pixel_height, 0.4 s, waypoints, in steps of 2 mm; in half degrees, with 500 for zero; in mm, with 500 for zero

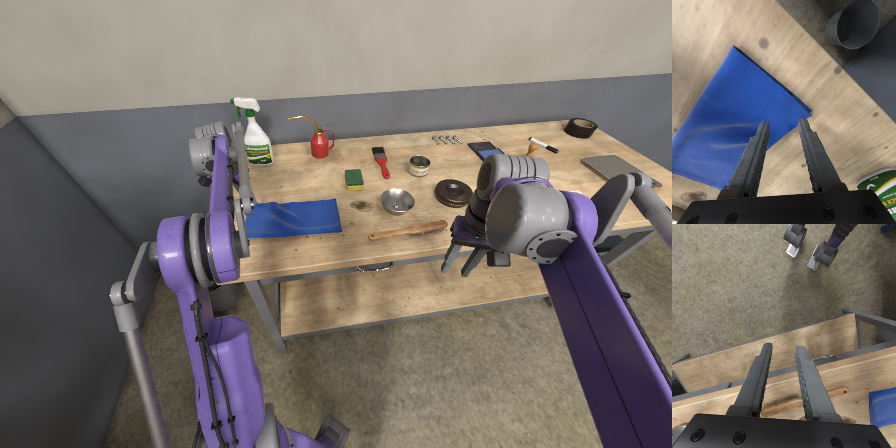R 254 477 307, 0 100 0, -98 0 22, 30. L -285 579 642, 9 99 14, -80 -1 60, 37. Camera 1558, 0 74 68, 100 0 0

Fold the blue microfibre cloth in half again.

R454268541 L245203488500440490500
